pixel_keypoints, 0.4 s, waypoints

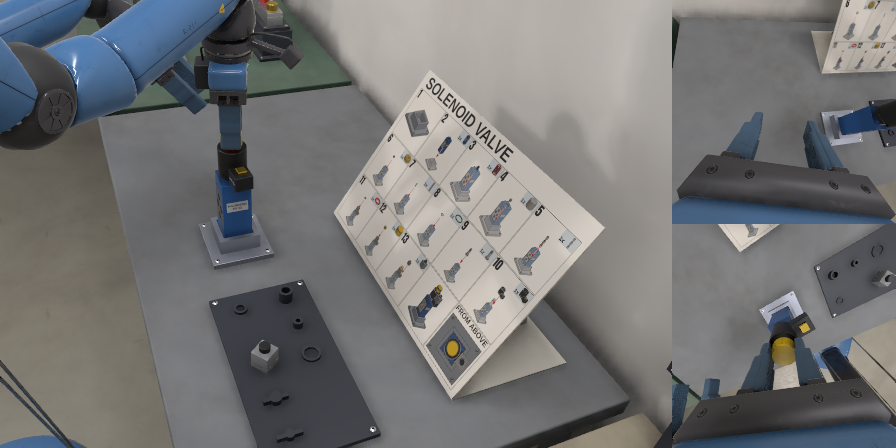R -154 -133 934, -7 77 63, 8 63 -77, 31. L -239 -222 1091, 59 58 57, 12 63 -77, 58. Base. Camera 709, 7 -77 -63

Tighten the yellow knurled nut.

R391250500400361486390367516 L308229500 B500500500
